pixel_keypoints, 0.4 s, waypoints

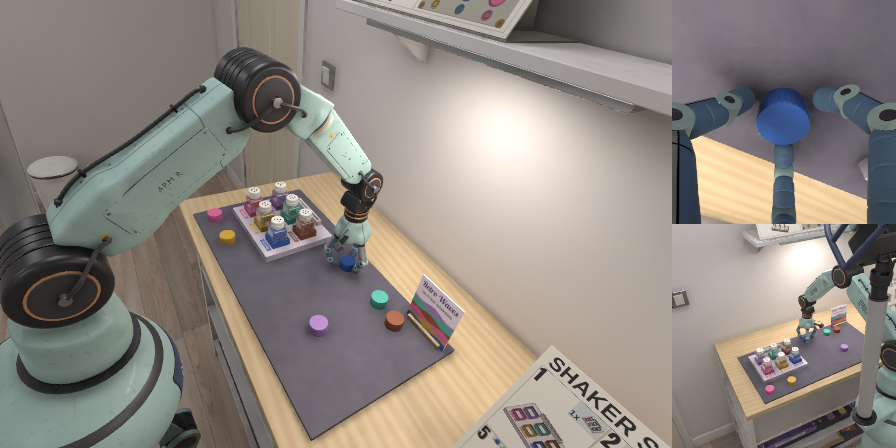R 32 100 967, -11 80 60, -55 -55 63, 52, tips 0 -34 146, 29 17 147, -30 17 146. Base. Camera 685, 10 -79 -60

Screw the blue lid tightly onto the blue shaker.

R517501500517564504504544496t500506500i494497500m506497500 B500500500
